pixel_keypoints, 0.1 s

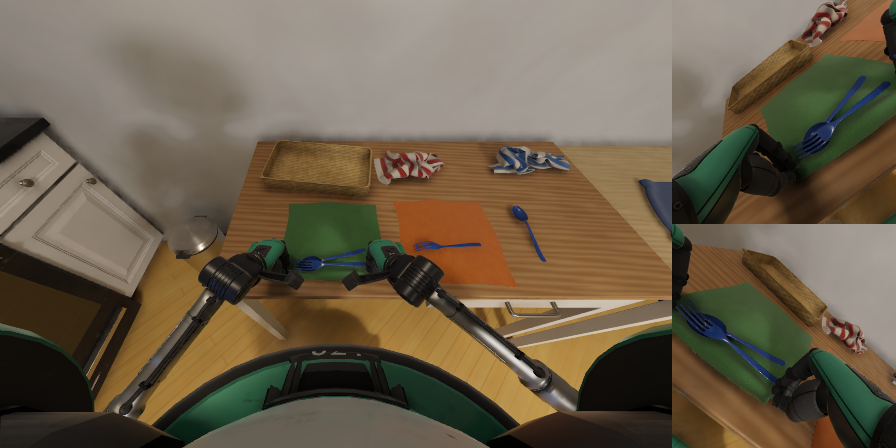R 93 113 570, -5 56 83, -11 -83 56, 0, tips 16 37 125, 24 48 125, 6 47 125, -11 43 56, -22 42 51. L -136 112 573, 5 56 83, -10 83 -55, 0, tips 15 -36 126, 24 -51 126, 7 -49 126, -10 -41 66, -22 -39 59. Base. Head 0 52. Camera 1376, 0 -58 -82

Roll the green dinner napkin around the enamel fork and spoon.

R547528484537569485536558485t505542476i492480489m497480487r500500500l501499500 L431527486444568486446557486t500489498i499503499m499504498r500500500l500500500 B500500500 E500500
